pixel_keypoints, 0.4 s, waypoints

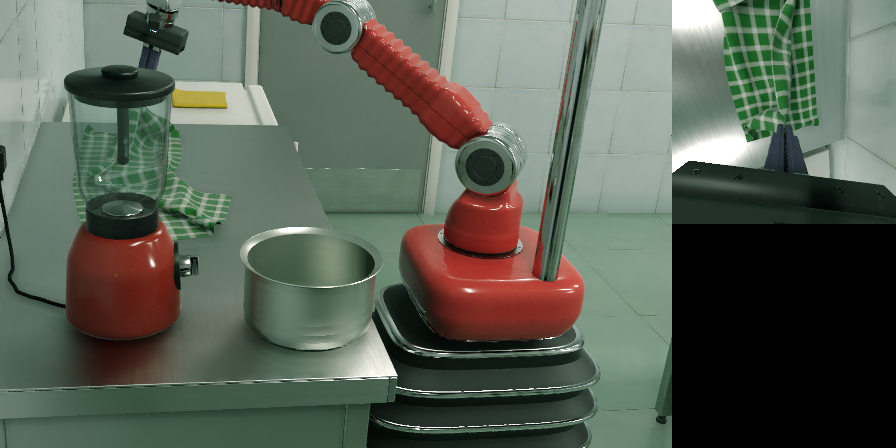R -439 -302 2127, -32 83 45, -93 -36 0, 2. Camera 693, 7 -92 -38

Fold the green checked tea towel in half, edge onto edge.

R306245511291312513285309511
